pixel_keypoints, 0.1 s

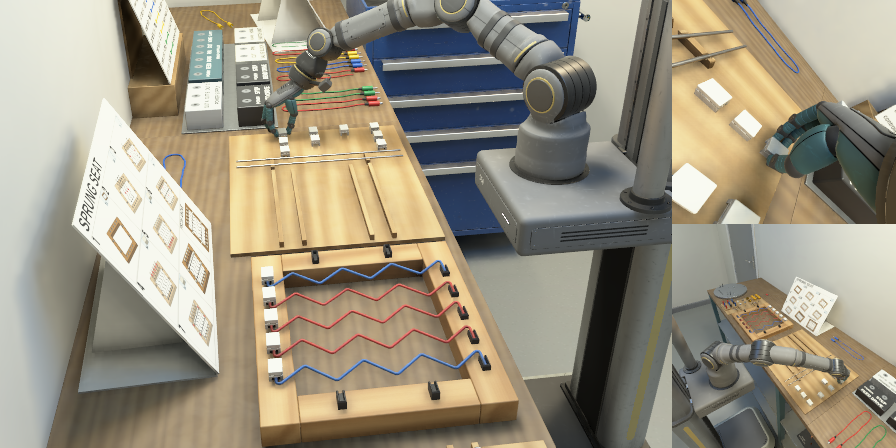R -122 -210 1770, 3 86 51, -99 8 -9, 14, tips 12 26 104, 20 52 105, 6 53 105. Base. Camera 743, -2 -86 -51

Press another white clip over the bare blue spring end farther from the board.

R442275494450352494441352494t502518494i498490496m499491496
